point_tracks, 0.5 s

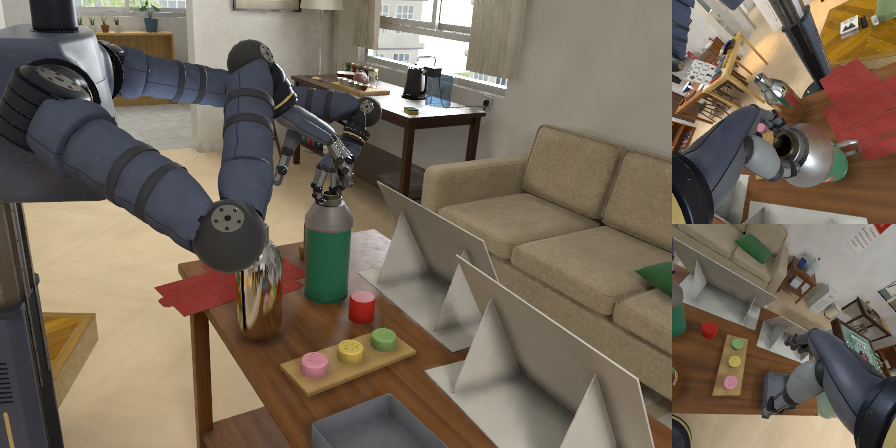R -43 -80 1035, -5 92 38, 98 -3 20, 96, tips 15 -12 123, 21 106 124, 4 106 125, -13 107 122, -28 104 102. L -15 -68 1438, -4 92 38, 66 -26 71, 50, tips 15 -14 125, 24 -79 126, 6 -80 126, -10 -40 66, -22 -39 60. Camera 749, 5 -92 -38
0: (312.5, 108.8, 0.990)
1: (277.1, 178.1, 1.023)
2: (342.8, 176.8, 1.047)
3: (0.015, -0.012, 0.123)
4: (0.021, 0.106, 0.124)
5: (0.004, 0.106, 0.125)
6: (-0.013, 0.107, 0.122)
7: (-0.028, 0.104, 0.102)
10: (331.0, 146.9, 1.392)
11: (338.5, 191.8, 1.462)
12: (319.2, 198.4, 1.413)
13: (0.015, -0.014, 0.125)
14: (0.024, -0.079, 0.126)
15: (0.006, -0.080, 0.126)
16: (-0.010, -0.040, 0.066)
17: (-0.022, -0.039, 0.060)

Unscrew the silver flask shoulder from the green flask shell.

0: (312.6, 108.9, 0.990)
1: (277.3, 178.1, 1.023)
2: (342.9, 176.8, 1.047)
10: (331.1, 148.0, 1.393)
11: (327.1, 192.4, 1.462)
12: (330.8, 199.8, 1.415)
13: (0.019, -0.055, 0.112)
14: (0.021, -0.053, 0.120)
15: (0.005, -0.056, 0.118)
16: (-0.010, -0.040, 0.062)
17: (-0.020, -0.039, 0.056)
